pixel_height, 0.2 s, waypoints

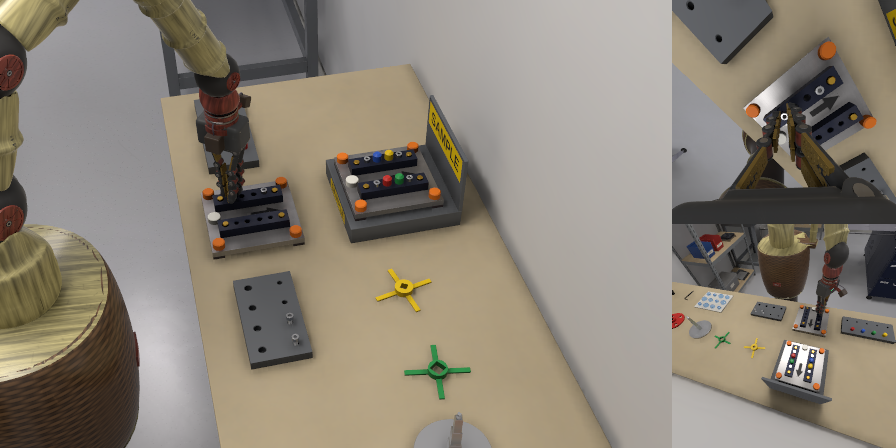R -213 1234 1382, 0 100 0, 92 0 -38, 10. Base. Camera 1298, 0 69 72, 100 0 0

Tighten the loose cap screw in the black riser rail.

R229188063500500500510 B500500500
